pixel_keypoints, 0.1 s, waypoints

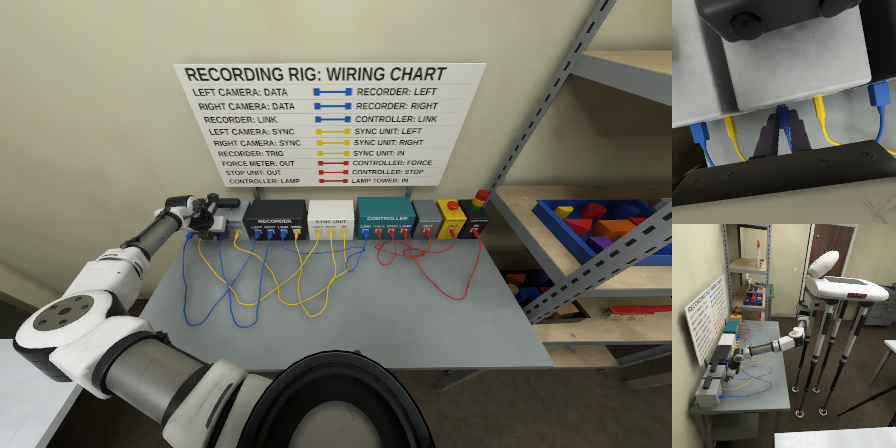R -412 39 812, 0 36 93, 100 0 0, 16. Base. Head 0 46. Camera 672, 0 -70 -72

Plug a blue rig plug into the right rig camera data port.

R369493509384511509390511509 B500501500 E501500
